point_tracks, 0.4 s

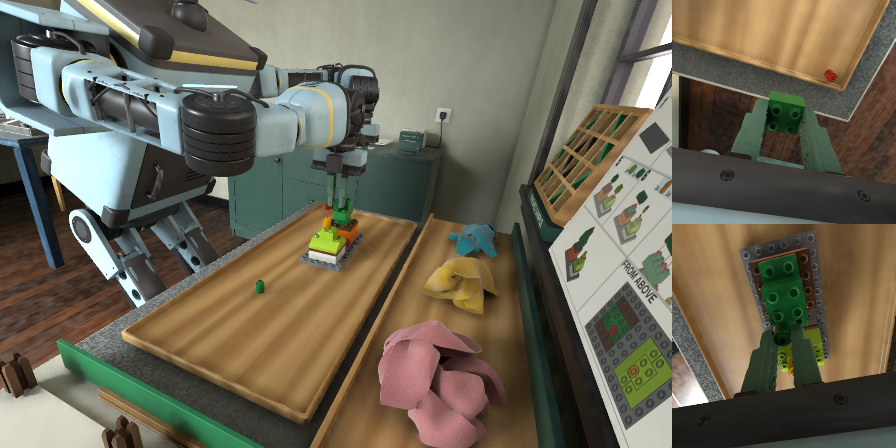R 2 -53 770, -7 92 39, 94 19 -29, 14. L 57 -172 979, -7 92 39, -94 -19 28, 31. Base. Camera 373, 7 -92 -39
0: (339.5, 148.3, 0.723)
1: (328.8, 199.1, 0.775)
2: (342.7, 201.6, 0.765)
10: (358.5, 122.5, 0.932)
11: (346.4, 163.5, 0.986)
12: (362.8, 165.9, 0.971)
base: (0.000, 0.000, 0.000)

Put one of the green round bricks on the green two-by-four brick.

0: (339.8, 148.5, 0.726)
1: (331.8, 199.6, 0.776)
2: (340.1, 201.1, 0.770)
10: (358.5, 122.5, 0.932)
11: (351.3, 164.2, 0.981)
12: (357.8, 165.2, 0.976)
